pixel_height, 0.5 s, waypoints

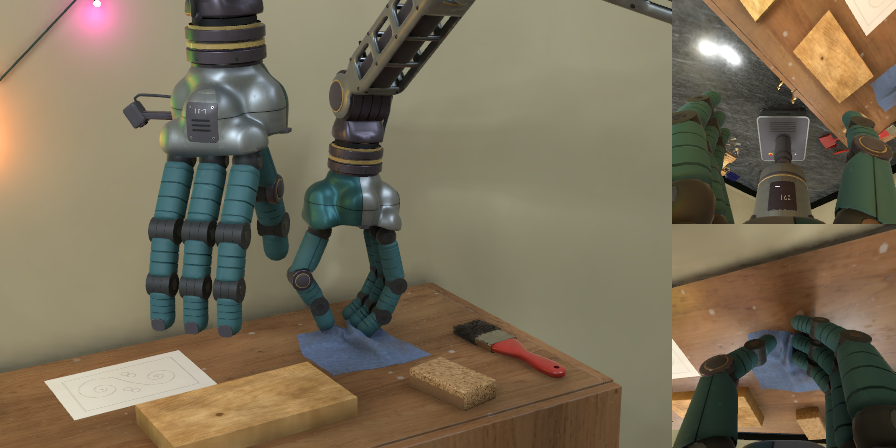R -7 646 1658, -10 99 -3, 95 11 28, 26, tips 0 -28 232, 37 25 234, 0 26 234, -37 26 234. L -119 404 1175, 0 100 0, 30 0 95, 202, tips 0 120 232, 37 -117 234, 0 -117 234, -37 -117 234. Camera 677, -1 29 96, 100 3 0

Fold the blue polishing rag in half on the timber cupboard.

R340316027504500487506t500498500i500503500m500504501r500504501 L237271273500500500500
